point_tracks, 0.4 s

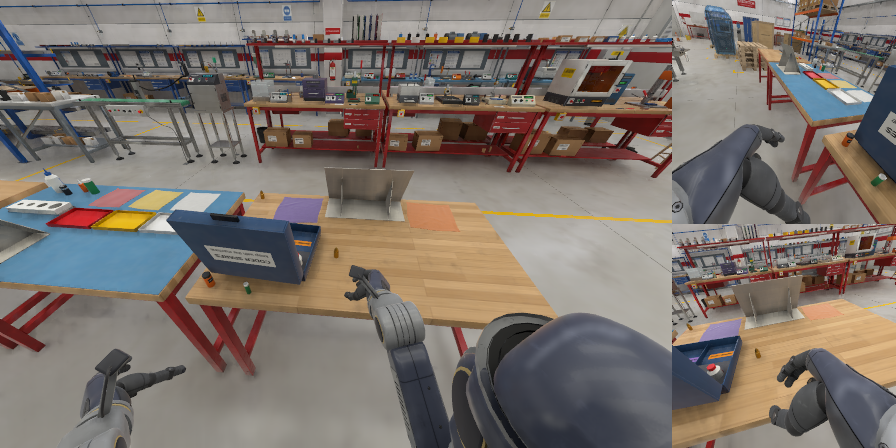R 47 173 607, -55 35 76, 57 -51 65, 34, tips 15 23 124, 24 72 125, 6 72 125, -10 40 66, -21 39 59. L -374 290 452, 6 17 98, 100 6 -7, 96, tips 15 12 123, 23 -106 124, 6 -106 125, -10 -40 66, -22 -40 60. Base. Head -25 38. Camera 710, 0 -79 -62
0: (384.1, 279.8, 0.516)
1: (347.1, 294.0, 0.589)
2: (357.5, 280.2, 0.624)
3: (0.015, 0.023, 0.124)
4: (0.024, 0.072, 0.125)
5: (0.006, 0.072, 0.125)
6: (-0.010, 0.040, 0.066)
7: (-0.021, 0.039, 0.059)
10: (79.9, 403.3, 0.335)
11: (177.2, 369.6, 0.448)
12: (123.4, 363.8, 0.457)
13: (0.015, 0.012, 0.123)
14: (0.023, -0.106, 0.124)
15: (0.006, -0.106, 0.125)
16: (-0.010, -0.040, 0.066)
17: (-0.022, -0.040, 0.060)
base: (0.000, 0.000, 0.000)
head: (-0.438, 0.662)

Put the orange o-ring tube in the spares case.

0: (384.1, 279.9, 0.516)
1: (347.1, 294.1, 0.589)
2: (357.5, 280.2, 0.624)
3: (0.015, 0.022, 0.124)
6: (-0.010, 0.040, 0.065)
10: (79.8, 403.3, 0.334)
11: (177.1, 369.6, 0.448)
12: (123.3, 363.7, 0.457)
15: (0.005, -0.106, 0.125)
16: (-0.010, -0.040, 0.067)
17: (-0.021, -0.039, 0.060)
base: (0.043, 0.101, -0.171)
